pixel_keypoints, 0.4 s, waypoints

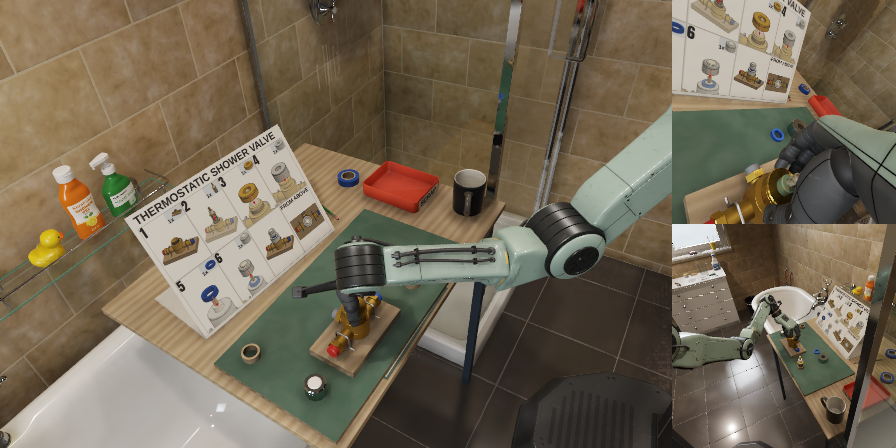R 34 159 997, 8 75 65, 0 -65 76, 41, tips 19 25 149, 31 85 150, 8 86 149, -14 48 75. Camera 1691, -9 -75 -65

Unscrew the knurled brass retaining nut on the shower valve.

R513555500517634506516607494t501518496i499489498m500491498r500501496
